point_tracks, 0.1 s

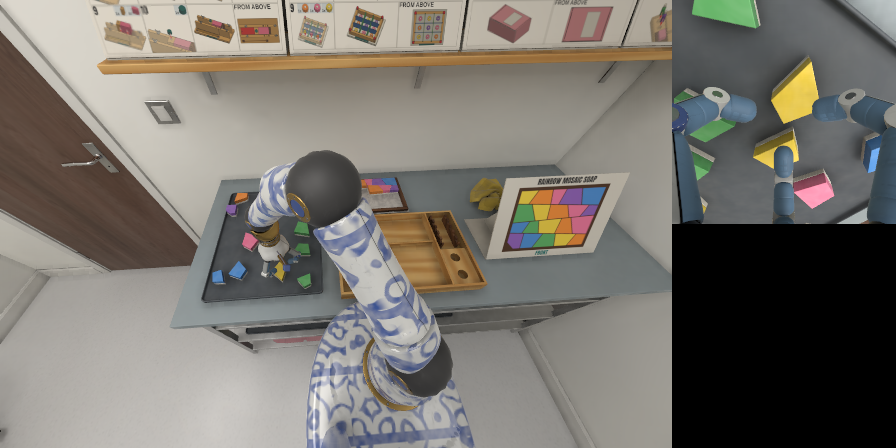R -188 133 762, 0 60 80, -100 7 -5, 49, tips 0 -33 133, 29 17 133, -28 16 133. Base. Camera 744, 0 -61 -79
0: (271.5, 243.5, 0.666)
1: (289.9, 261.3, 0.763)
2: (269.4, 262.9, 0.760)
3: (0.000, -0.033, 0.133)
4: (0.029, 0.017, 0.133)
5: (-0.028, 0.016, 0.133)
base: (0.000, 0.000, 0.000)

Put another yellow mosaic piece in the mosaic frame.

0: (268.4, 247.1, 0.663)
1: (286.9, 265.0, 0.760)
2: (266.3, 266.1, 0.757)
